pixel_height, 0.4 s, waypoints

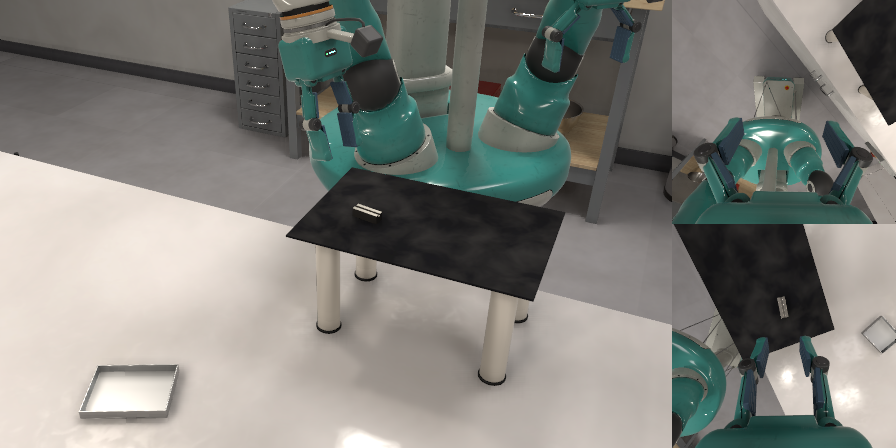R -2 361 766, 21 96 -17, -70 2 -71, 40. L 332 305 883, 0 100 0, -94 0 -33, 96. Camera 604, 0 53 85, 100 1 0

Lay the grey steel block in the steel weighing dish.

R357165222490481493500 L584064299
